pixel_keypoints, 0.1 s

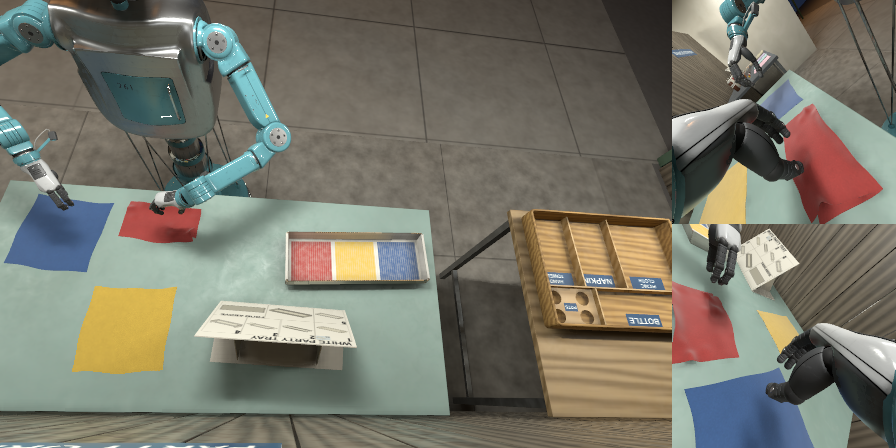R -844 -80 1157, -2 54 84, 57 69 -43, 35, tips 15 22 124, 21 72 125, 4 72 125. L -551 -46 1236, -27 40 88, 96 12 24, 42, tips 15 -18 125, 21 -75 125, 4 -75 126. Base. Camera 2076, 13 -42 -90

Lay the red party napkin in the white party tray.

R207423500229451502234470498t501499500i500499501m500500500 L328454504344481505322476504t500500500i500499500m500499500
